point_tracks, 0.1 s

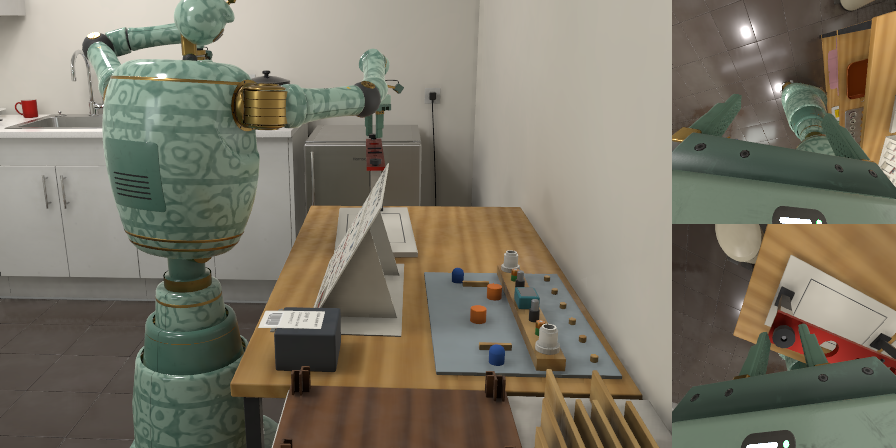R 118 -283 2156, 2 96 29, 57 23 -79, 40. L -439 -398 2212, 2 96 28, 84 14 -52, 110. Base. Camera 609, -2 -96 -28
0: (373.1, 92.9, 2.121)
1: (367.3, 130.8, 2.180)
2: (379.0, 133.2, 2.132)
10: (194.1, 59.4, 2.178)
11: (212.3, 98.9, 2.178)
12: (182.2, 97.2, 2.246)
base: (0.000, 0.000, 0.000)

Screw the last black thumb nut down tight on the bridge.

0: (373.3, 92.7, 2.121)
1: (364.7, 131.2, 2.169)
2: (382.0, 132.5, 2.141)
10: (194.1, 59.4, 2.178)
11: (212.3, 98.9, 2.178)
12: (182.2, 97.1, 2.245)
